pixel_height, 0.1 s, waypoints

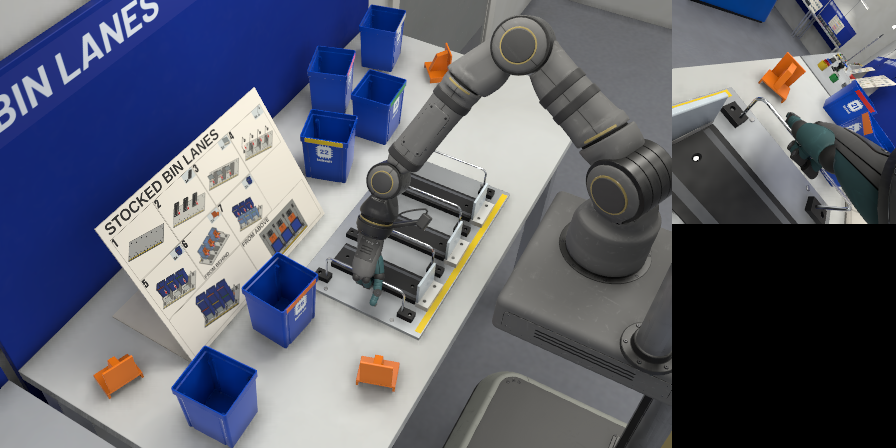R 48 1129 877, 2 99 11, -46 11 -88, 0, tips 46 84 65, 19 39 47, 4 38 45. Base. Camera 1159, -1 74 68, 100 1 0

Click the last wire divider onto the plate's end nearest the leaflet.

R366287027t501500500i500502499m500503499 B500501500
